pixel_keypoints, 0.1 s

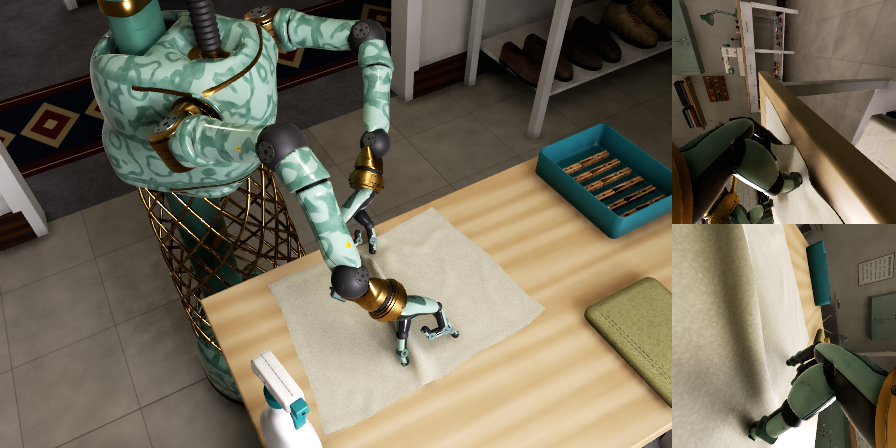R 149 195 949, 28 90 34, 87 -39 31, 58, tips 13 -8 103, 13 89 104, 6 36 63. L 48 53 1088, 37 92 11, 87 -39 30, 14, tips 11 -21 104, 12 -60 105, 6 -36 61. Camera 1626, -6 -68 -73

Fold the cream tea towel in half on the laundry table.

R574587503575698505609669501t501513503i501494501m500500500 L502454501533539501519549503t502498500i501503500m500500500
